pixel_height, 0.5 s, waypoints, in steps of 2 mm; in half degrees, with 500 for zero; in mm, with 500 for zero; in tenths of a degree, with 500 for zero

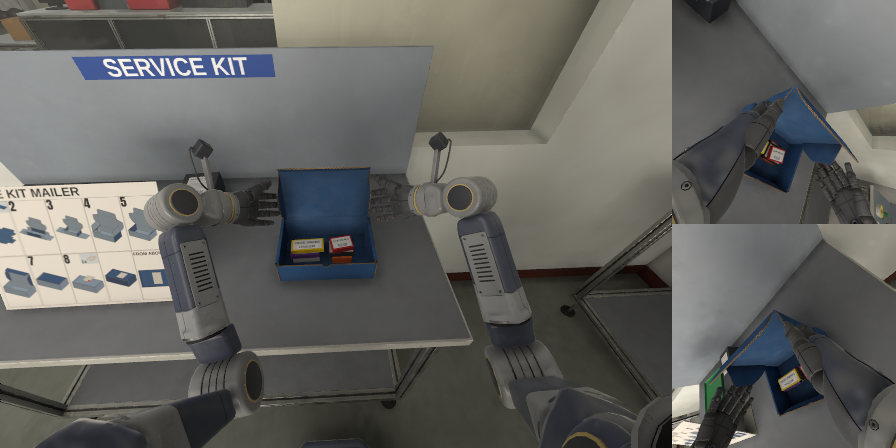R 51 390 471, -96 24 12, 25 60 76, 29, tips 56 104 74, 27 143 97, 5 153 102, -18 145 97, -40 123 85. L -101 390 461, 94 24 24, 34 -60 -72, 30, tips 55 -104 74, 27 -144 97, 5 -154 102, -17 -142 101, -40 -123 85. Base. Camera 1474, 0 71 71, 100 0 0

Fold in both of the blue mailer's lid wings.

R358209534500496501498t500500500i500499502m499498503r500500500l500499500 L291212535501504500498t500500500i500501500m499500499r499498497l500500500
